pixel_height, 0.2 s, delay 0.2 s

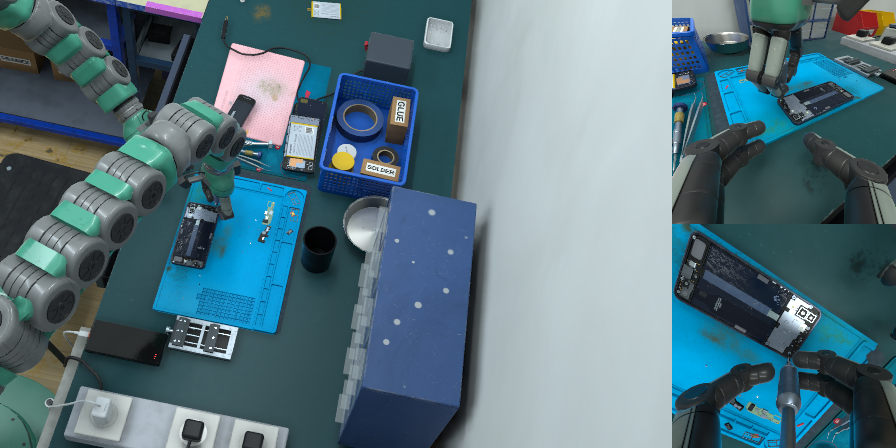R -64 1491 969, 0 100 0, -42 0 91, 17, tips 0 -17 130, 12 16 131, -12 17 130. L -158 1479 1041, 66 51 -55, -64 0 -77, 40, tips 0 29 145, 12 -28 146, -12 -28 147. Camera 1531, 11 84 53, 99 -13 0

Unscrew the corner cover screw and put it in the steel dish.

R215205038500569500501t500500500i500500500m500501500 L176170051500500500501t500500500i500500500m500500500
